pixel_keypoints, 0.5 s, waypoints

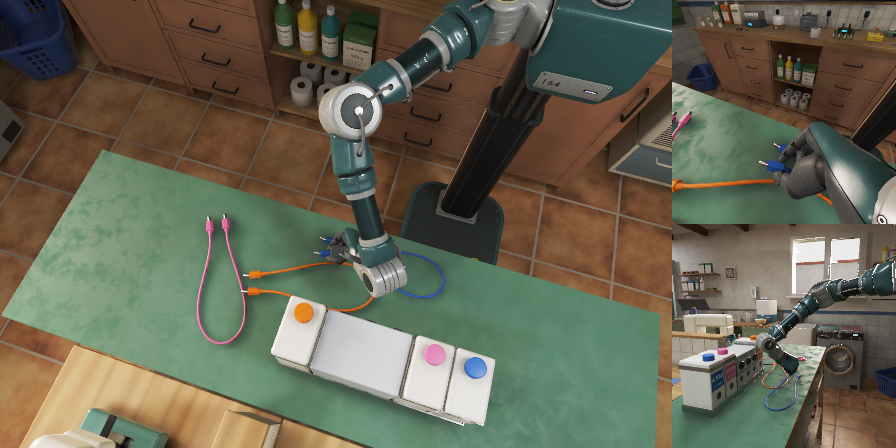R -13 70 1082, -58 33 75, 16 -85 50, 2, tips 13 35 124, 16 60 126, 6 44 64, -10 41 57, -21 41 52. Base. Camera 1945, 0 -39 -92

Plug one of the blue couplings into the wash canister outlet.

R531511438498540445499531442t506533486i506468484m500501498r500502498l500501499 B500500500
